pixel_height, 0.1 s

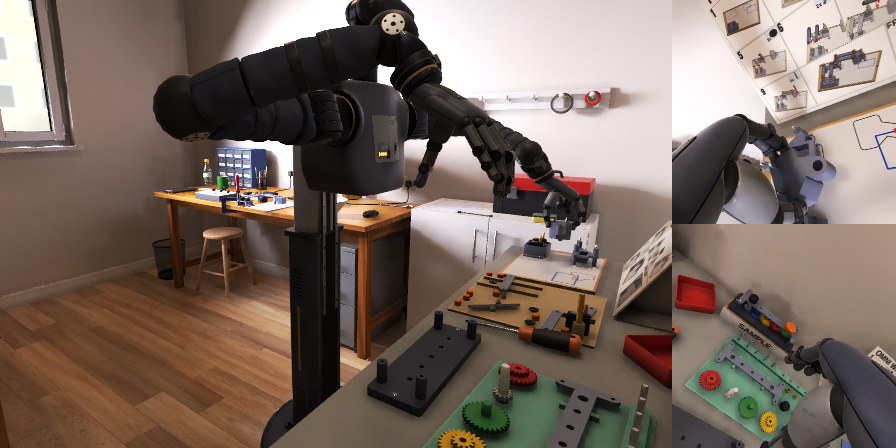R 171 74 574, 0 100 0, 81 0 -59, 96, tips 15 -12 123, 21 106 124, 4 106 125, -13 107 122, -28 104 102. L 640 266 1154, 0 100 1, -96 0 29, 45, tips 15 -16 124, 23 -75 125, 6 -75 125, -10 -43 55, -22 -42 51. Base. Camera 388, 0 22 97, 100 0 0

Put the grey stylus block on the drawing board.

R459182314t500500500 L573235102499520499485t501481496i499509499m500510498r500500500l501500500 B500500500
